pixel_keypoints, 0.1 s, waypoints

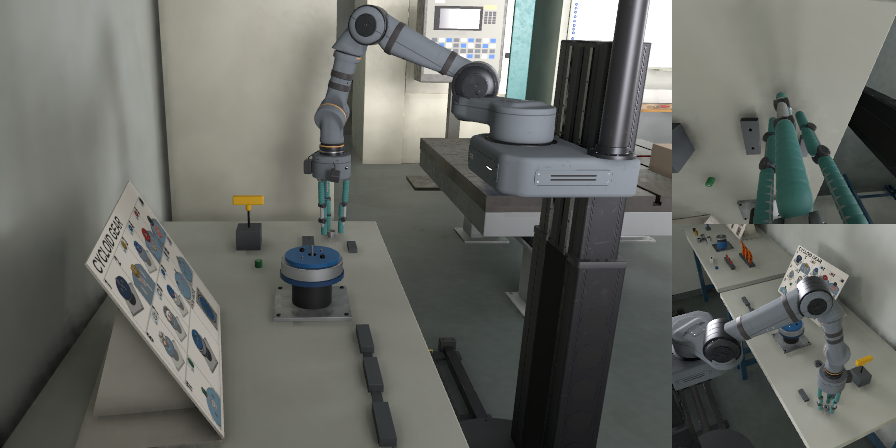R -14 9 1662, -1 96 29, 66 -21 72, 38. Base. Camera 532, 2 -95 -30

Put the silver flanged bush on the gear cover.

R494440500487509501501502501 B500500500
